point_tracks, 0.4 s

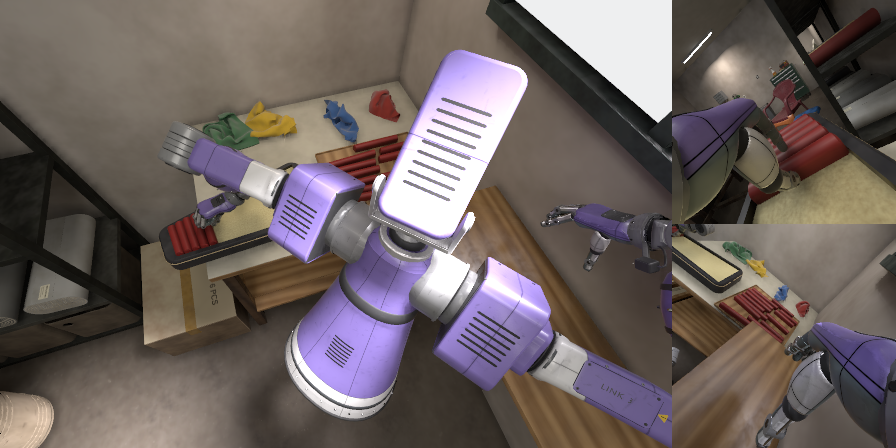R 498 41 713, -1 51 86, -43 -78 46, 96, tips 15 -12 123, 21 106 124, 4 106 125, -13 107 122. L -417 -1 1069, -39 64 67, 80 -13 59, 18, tips 15 -23 125, 15 -70 125, 7 -43 74, -10 -40 66. Base. Camera 1006, 0 -51 -86
0: (606.0, 212.1, 0.609)
1: (587.4, 264.6, 0.686)
2: (546.9, 221.2, 0.739)
3: (0.015, -0.012, 0.123)
4: (0.021, 0.106, 0.124)
5: (0.004, 0.106, 0.125)
6: (-0.013, 0.107, 0.122)
10: (211.2, 197.1, 0.989)
11: (211.9, 221.9, 1.080)
12: (199.8, 223.4, 1.058)
13: (0.015, -0.023, 0.125)
14: (0.015, -0.070, 0.125)
15: (0.007, -0.043, 0.074)
16: (-0.010, -0.040, 0.066)
base: (0.000, 0.000, 0.000)

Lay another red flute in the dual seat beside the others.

10: (212.2, 190.4, 0.975)
11: (212.8, 216.1, 1.066)
12: (200.6, 217.4, 1.044)
14: (0.015, -0.069, 0.125)
